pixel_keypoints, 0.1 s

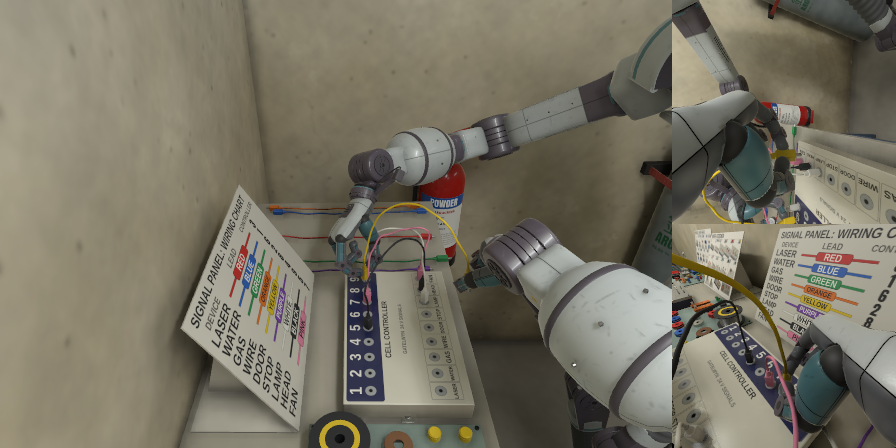R 63 111 1033, 31 95 5, -84 30 -45, 1, tips 23 43 133, 27 72 136, 9 56 78. L 247 102 890, -46 41 79, -66 44 -61, 0, tips 24 -43 133, 31 -71 136, 9 -56 78. Base. Camera 761, -3 -83 -56

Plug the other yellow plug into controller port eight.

R510497500530571498524574501t502509496i502491495m500499501 L674546500623584498630574502t501492496i497508495m500500499 B500500500
